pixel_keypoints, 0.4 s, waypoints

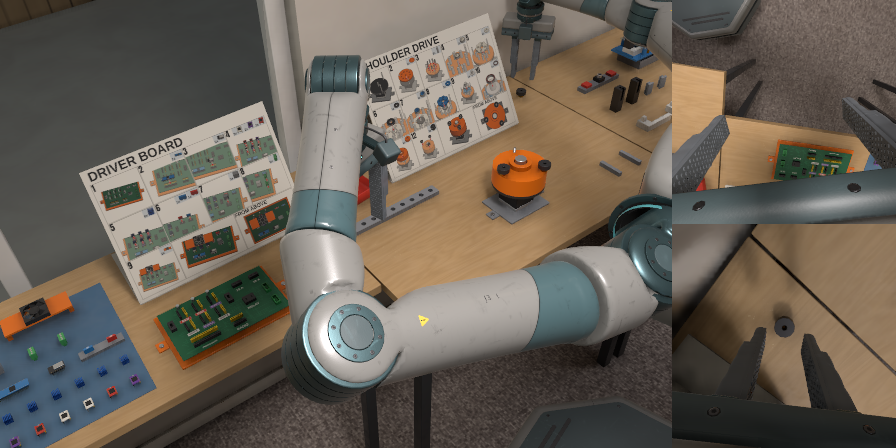R 521 -419 1874, 8 74 66, 91 21 -35, 40. L 23 18 1015, 8 75 66, -63 55 -55, 128. Base. Camera 1046, -8 -74 -66

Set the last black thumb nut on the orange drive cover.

R688241518673295518693300518 L508421500 B500500500
